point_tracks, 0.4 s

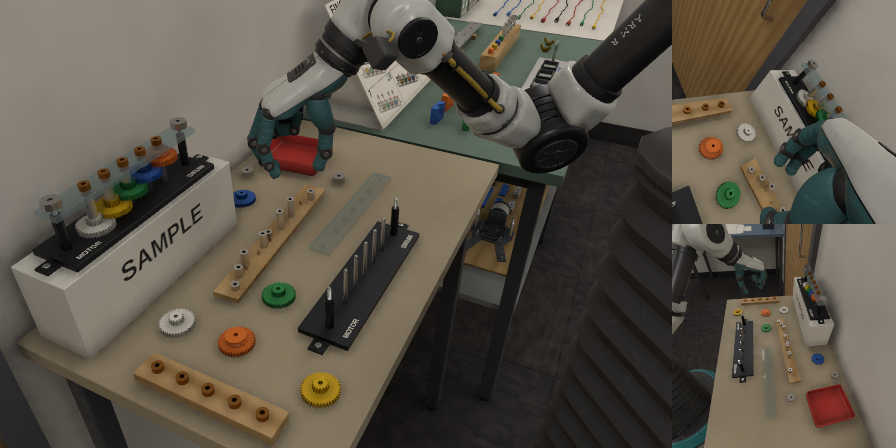R -51 -78 732, 0 81 59, -99 9 -12, 41, tips 15 18 124, 24 75 126, 6 74 125, -10 40 66, -21 39 60. Base. Camera 608, 0 -81 -59
0: (290.4, 72.2, 0.661)
1: (318.6, 160.3, 0.736)
2: (271.3, 164.0, 0.729)
3: (0.015, 0.018, 0.124)
4: (0.024, 0.075, 0.126)
5: (0.006, 0.074, 0.125)
6: (-0.010, 0.040, 0.066)
7: (-0.021, 0.039, 0.060)
base: (0.000, 0.000, 0.000)

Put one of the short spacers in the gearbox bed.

0: (297.2, 75.5, 0.740)
1: (318.2, 156.7, 0.810)
2: (282.6, 156.3, 0.811)
3: (0.015, 0.023, 0.124)
4: (0.024, 0.071, 0.125)
5: (0.006, 0.070, 0.125)
6: (-0.010, 0.041, 0.066)
